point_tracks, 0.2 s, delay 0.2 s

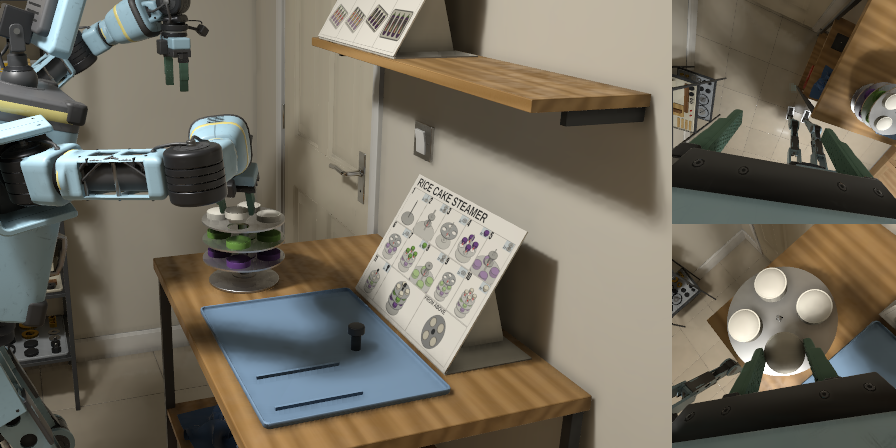R -218 -36 1753, 5 67 74, 99 7 -12, 53. L -417 -368 2079, -2 95 32, 48 29 -83, 110. Base. Camera 725, 2 -95 -32
0: (228.2, 167.4, 1.665)
1: (219.9, 205.8, 1.758)
2: (252.3, 207.9, 1.749)
10: (173.8, 35.6, 2.041)
11: (183.8, 86.2, 2.025)
12: (168.1, 79.1, 2.133)
base: (0.000, 0.000, 0.000)

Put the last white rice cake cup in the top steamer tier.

0: (228.9, 175.3, 1.669)
1: (221.5, 213.3, 1.762)
2: (252.1, 215.3, 1.754)
